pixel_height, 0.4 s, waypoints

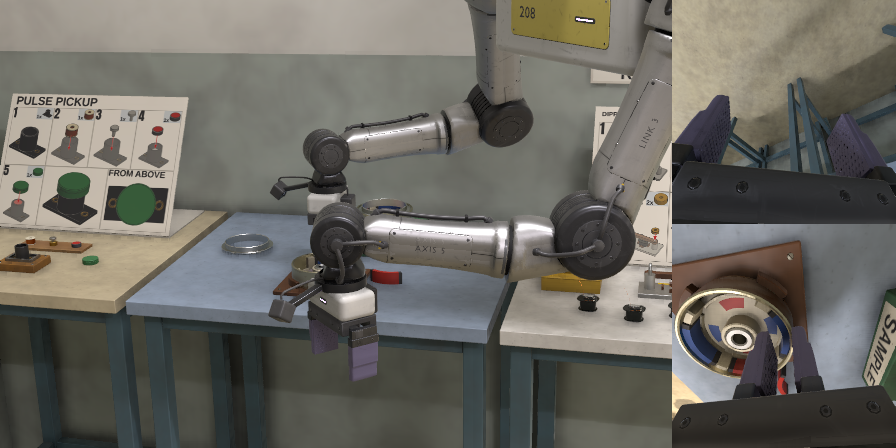R -34 649 1941, 0 100 0, 26 0 97, 18. L -12 629 1399, 0 100 0, -49 0 87, 94. Camera 710, -1 30 95, 100 3 0

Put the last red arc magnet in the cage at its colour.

R384249063500513500512 L342355081500500500500
